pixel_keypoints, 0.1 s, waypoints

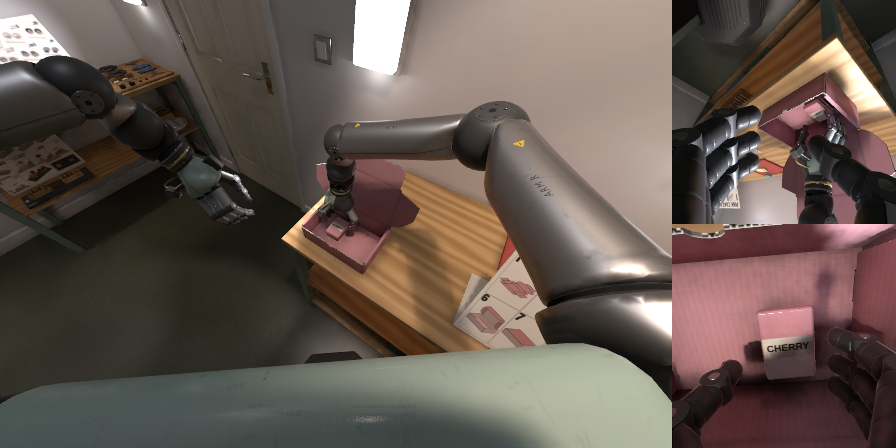R 12 -13 765, 0 58 81, -81 -48 34, 71, tips 0 -45 145, 23 44 147, 0 44 147, -23 44 147. L -224 -43 541, 50 54 68, -8 -75 65, 39, tips 0 30 145, 23 -28 147, 0 -28 146, -23 -28 146. Base. Head -4 54. Camera 1504, 0 -59 -81

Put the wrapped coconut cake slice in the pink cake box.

R508447441519498445495476452t500500500i500500500m500499500r500500500 L361421499409461495404483504t500500500i500500500m500500500r500500500 B500499501 E504499
